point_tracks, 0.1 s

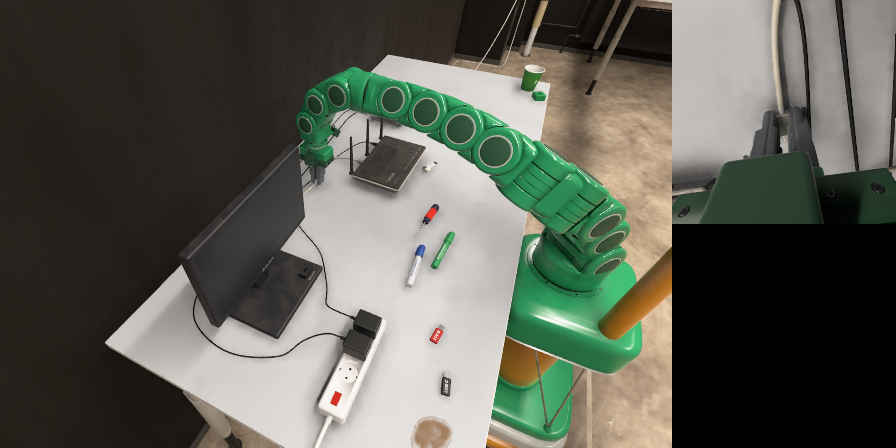R -59 -147 1191, 0 71 71, -87 -35 36, 12. Camera 764, 0 -70 -71
0: (315.2, 145.8, 1.106)
1: (321.0, 179.1, 1.185)
2: (312.5, 176.0, 1.197)

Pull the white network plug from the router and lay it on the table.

0: (315.8, 146.3, 1.108)
1: (319.8, 179.0, 1.189)
2: (314.9, 176.8, 1.197)
